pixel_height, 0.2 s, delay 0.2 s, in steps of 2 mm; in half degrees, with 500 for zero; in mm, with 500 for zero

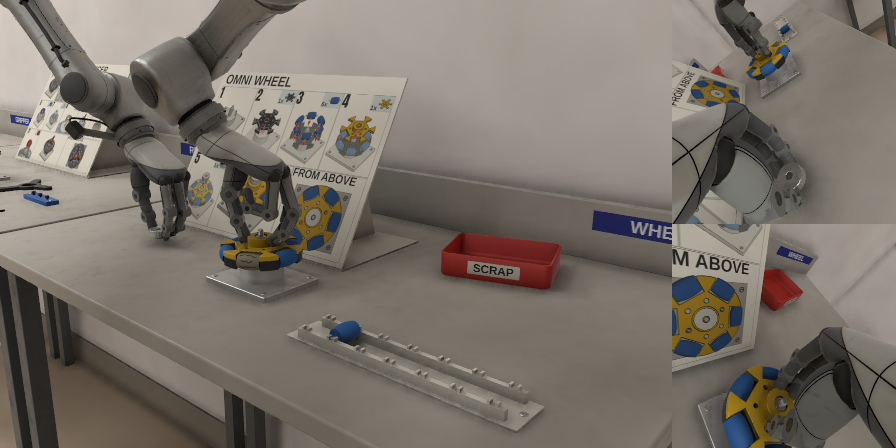R -102 243 842, 0 100 0, 98 0 -18, 26, tips 15 29 134, 24 71 135, 5 71 134, -11 43 68. L -288 289 1034, 0 100 0, -83 0 56, 21, tips 16 -32 134, 26 -71 135, 7 -67 134, -11 -46 60. Camera 1114, 0 26 96, 100 0 0

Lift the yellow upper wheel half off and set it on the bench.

R260224441500500500485t503535486i499481494m501485494r500501495 L160227412500500500485t499470488i496521492m499508497r500500500
